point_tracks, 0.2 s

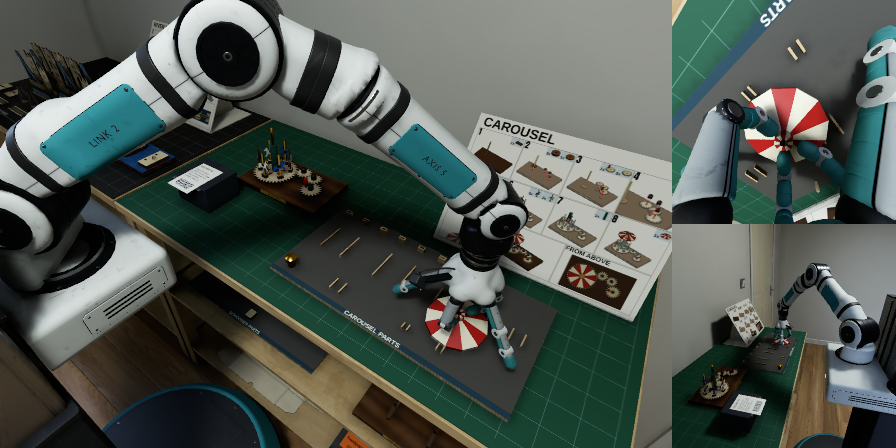R 226 170 735, -1 76 65, 67 -48 57, 32, tips 0 -24 133, 113 -36 129, 14 20 133, -14 19 133, -113 -36 129. Base. Camera 644, 1 -76 -65
0: (472.7, 270.6, 0.656)
1: (450.2, 323.4, 0.720)
2: (464.1, 306.5, 0.749)
3: (0.000, -0.024, 0.133)
4: (0.113, -0.036, 0.129)
5: (0.014, 0.020, 0.133)
6: (-0.014, 0.019, 0.133)
7: (-0.113, -0.036, 0.129)
base: (0.000, 0.000, 0.000)

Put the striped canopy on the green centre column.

0: (472.3, 270.9, 0.656)
1: (450.8, 322.3, 0.722)
2: (462.7, 307.9, 0.747)
3: (0.000, -0.019, 0.133)
4: (0.112, -0.036, 0.130)
5: (0.011, 0.015, 0.133)
6: (-0.011, 0.015, 0.133)
